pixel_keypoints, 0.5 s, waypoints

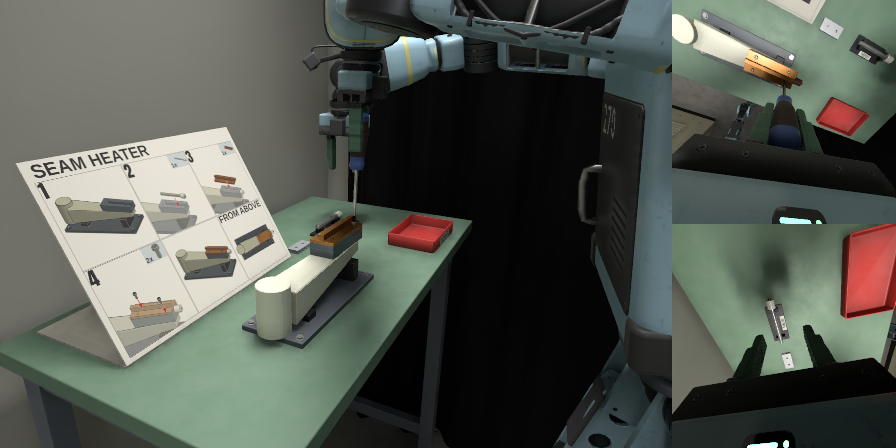R 19 -140 1099, 0 95 32, 89 15 -43, 52. L 39 -142 804, -2 94 34, 30 -31 90, 29. Base. Camera 1239, 1 -94 -33

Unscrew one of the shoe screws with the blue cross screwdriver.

R507336501494410500521414500 L523274505516379485524381524 B500500500
